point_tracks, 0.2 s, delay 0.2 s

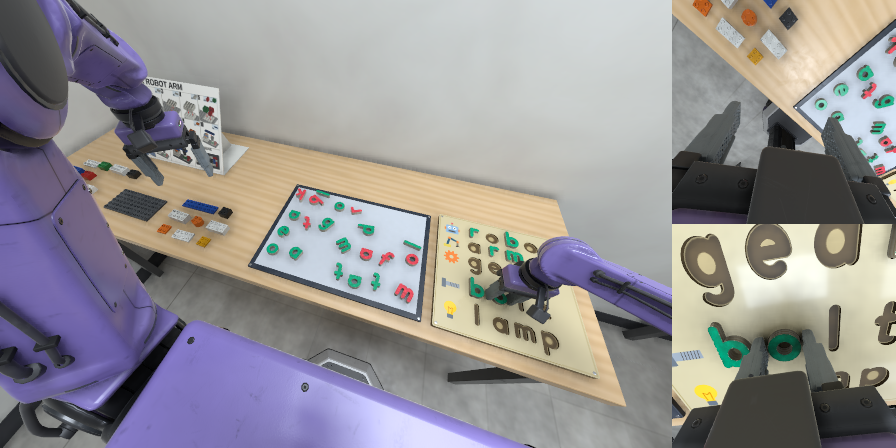R 432 190 587, 0 59 81, 96 22 -16, 41. L -337 -112 495, 0 59 81, 96 -23 17, 94. Base. Camera 603, 0 -59 -81
0: (532.3, 277.5, 0.490)
1: (487.1, 292.2, 0.592)
2: (512.3, 298.5, 0.582)
10: (145.8, 120.1, 0.398)
11: (209.9, 167.4, 0.505)
12: (154.4, 177.1, 0.486)
base: (0.000, 0.000, 0.000)

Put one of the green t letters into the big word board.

0: (537.5, 274.3, 0.476)
1: (490.4, 290.0, 0.578)
2: (516.2, 296.2, 0.569)
10: (145.7, 120.1, 0.398)
11: (209.8, 167.4, 0.505)
12: (154.4, 177.1, 0.486)
